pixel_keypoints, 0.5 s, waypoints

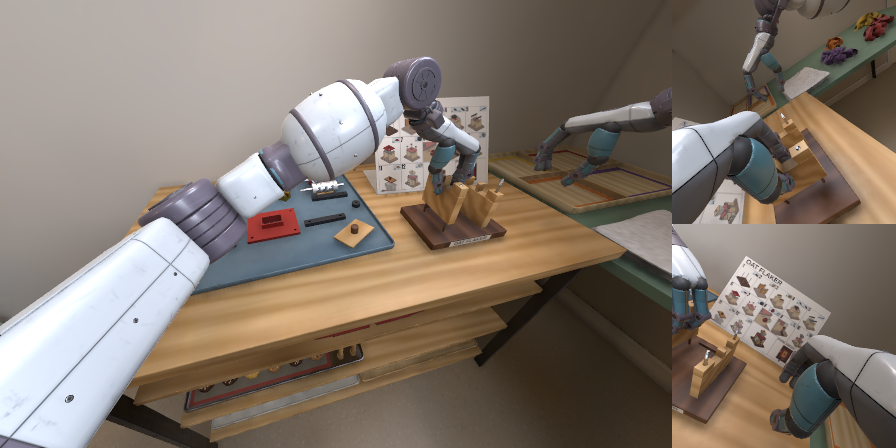R 530 -128 540, -5 72 69, -21 -68 70, 47, tips 21 25 153, 30 91 154, 6 92 154. L 269 -91 549, 7 78 62, -97 19 -13, 12, tips 22 -41 153, 31 -72 155, 6 -73 154. Camera 402, 0 -78 -62

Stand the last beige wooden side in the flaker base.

R760342500729430505707410495t500499500m500499500 L619377516603451515610448512t505467487i498523490m500510496
